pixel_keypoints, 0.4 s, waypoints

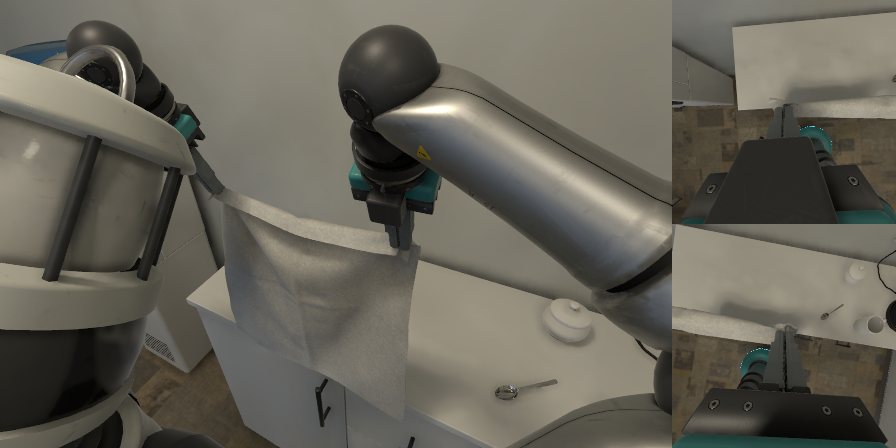R 81 19 430, 20 52 83, 91 21 -35, 2. L -202 -63 562, 22 52 82, 89 24 -39, 2. Camera 676, -4 -81 -58

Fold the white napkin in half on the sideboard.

R581438735575514678586518684 L386377672421450640409445641
